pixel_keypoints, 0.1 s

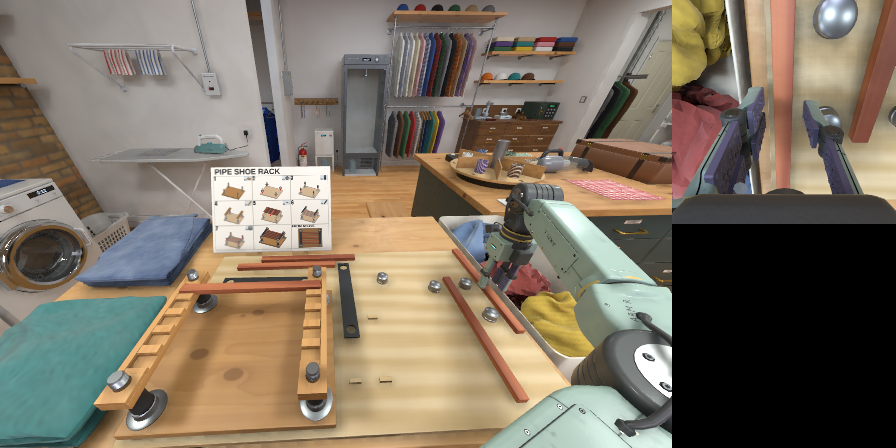R 425 156 610, 0 85 53, -100 3 -4, 37. Base. Camera 509, 0 -85 -52

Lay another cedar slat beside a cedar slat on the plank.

R669539516663590515640591514
